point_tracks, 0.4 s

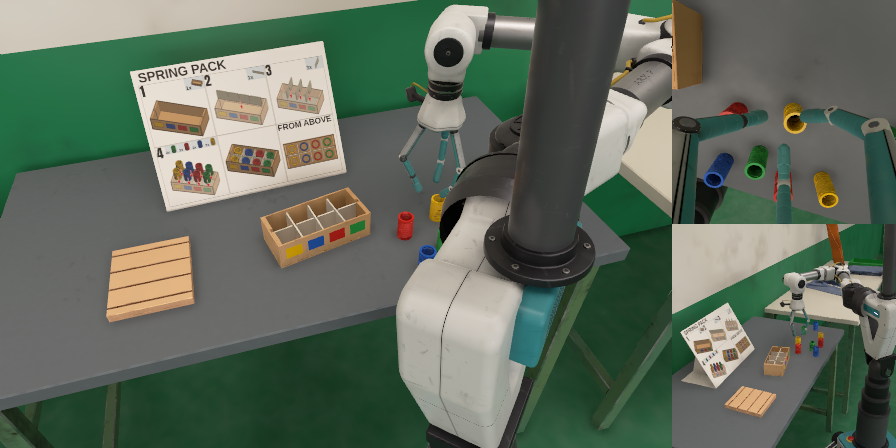R 195 -77 1012, 3 74 67, 99 -10 7, 42, tips 0 -27 199, 24 14 200, -23 14 199. Base. Camera 713, -3 -74 -67
0: (438.3, 133.1, 0.932)
1: (416.9, 186.0, 1.010)
2: (446.9, 183.1, 1.014)
3: (0.000, -0.027, 0.199)
4: (0.024, 0.014, 0.200)
5: (-0.023, 0.014, 0.199)
base: (0.000, 0.000, 0.000)

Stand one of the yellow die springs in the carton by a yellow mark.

0: (445.6, 137.4, 0.943)
1: (423.8, 189.2, 1.021)
2: (453.8, 186.8, 1.024)
3: (0.000, -0.028, 0.199)
4: (0.024, 0.014, 0.199)
